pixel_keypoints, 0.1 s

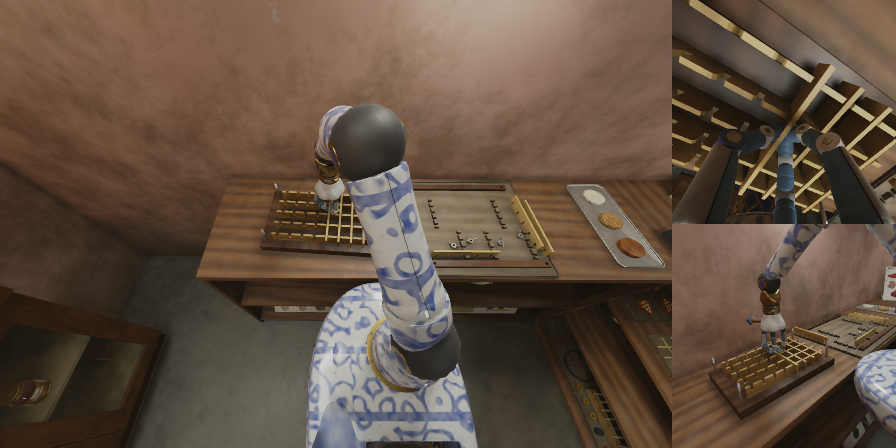R -20 -54 817, 0 55 84, 100 5 -3, 0, tips 0 -10 145, 4 5 145, -5 5 144. Base. Head 0 57. Camera 728, 0 -54 -84

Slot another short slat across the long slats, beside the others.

R493440499487475500499475499t500517490i480487484m519488485 B500500500 E500500
